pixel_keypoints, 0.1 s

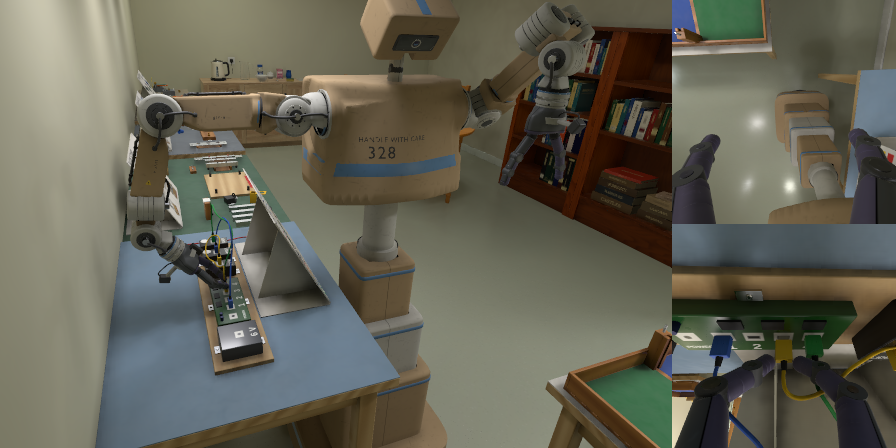R -297 150 1145, 60 55 58, -36 -46 81, 17, tips 0 -17 146, 0 17 146. L 421 -102 932, -4 90 43, -93 12 -34, 126, tips 0 75 146, 0 -74 147. Base. Camera 705, 4 -90 -43

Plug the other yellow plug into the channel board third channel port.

R350545498388587495386573501t500500500i500500500 L708343500667432500720423500 B500500500
